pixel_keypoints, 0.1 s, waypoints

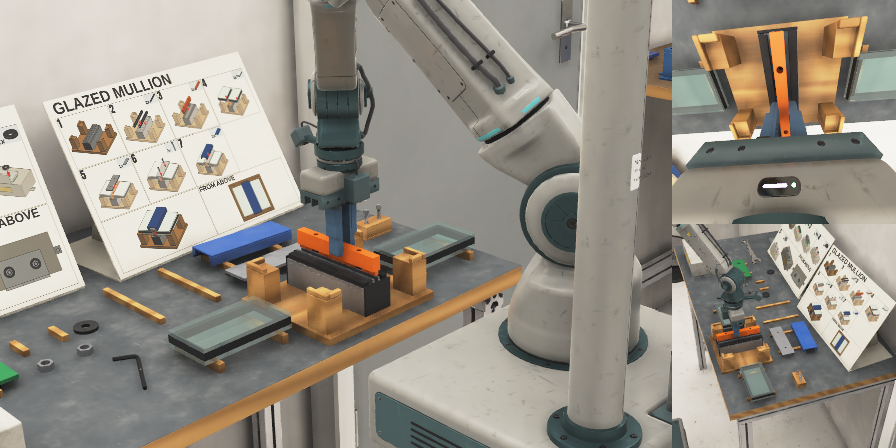R 8 30 1605, 3 93 36, 72 -27 63, 13. Base. Camera 1558, -3 -93 -36

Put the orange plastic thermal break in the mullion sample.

R502413500499533503509528498 B500500500
